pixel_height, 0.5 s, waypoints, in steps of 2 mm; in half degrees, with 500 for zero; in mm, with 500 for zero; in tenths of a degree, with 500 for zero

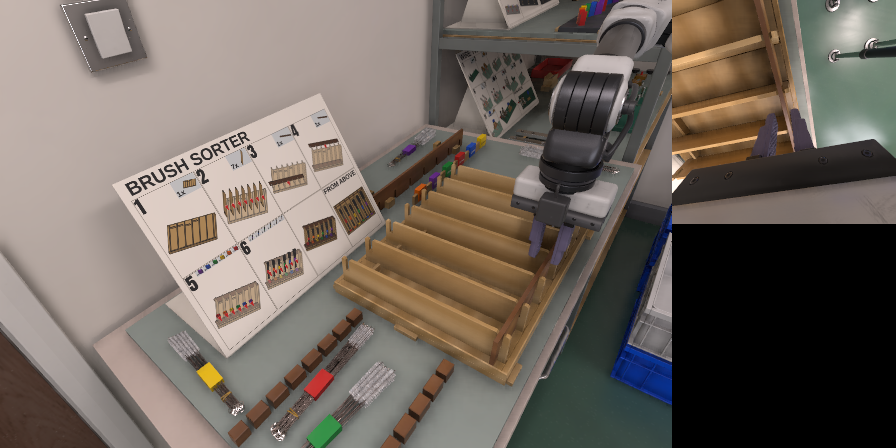R 273 397 445, 1 100 1, 75 0 -66, 20. Base. Camera 1308, -6 58 81, 99 10 0

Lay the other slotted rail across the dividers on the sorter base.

R506204468499500501500 B500500500
